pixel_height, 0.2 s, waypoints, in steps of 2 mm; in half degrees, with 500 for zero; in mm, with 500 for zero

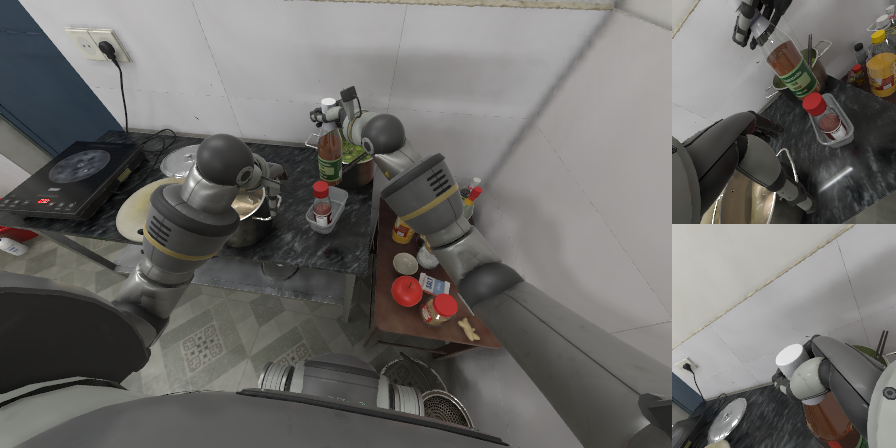R -49 267 500, -90 31 31, 32 -2 95, 0, tips 13 38 102, 18 41 105, 5 39 104, -10 41 100, -23 59 92. L -129 380 353, 0 100 0, -15 0 -99, 81, tips 13 10 103, 18 -89 104, 3 -89 105, -11 -90 102, -24 -88 86. Camera 1341, 0 81 59, 100 0 0

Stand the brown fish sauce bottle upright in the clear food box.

R314120532499500501501t507521489i498481490m499495497r500500500l500499500 L279196481
